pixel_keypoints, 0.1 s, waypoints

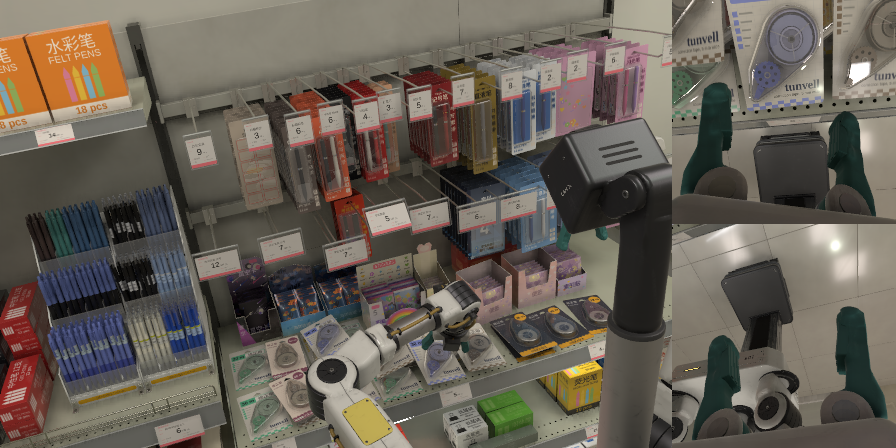R 479 28 1163, 13 89 44, 95 -23 18, 72. L 242 267 1321, 0 60 80, 100 6 -5, 72. Camera 963, -13 -88 -45

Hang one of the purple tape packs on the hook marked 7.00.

R746436500722529500764512500 L614645503627689499586684501
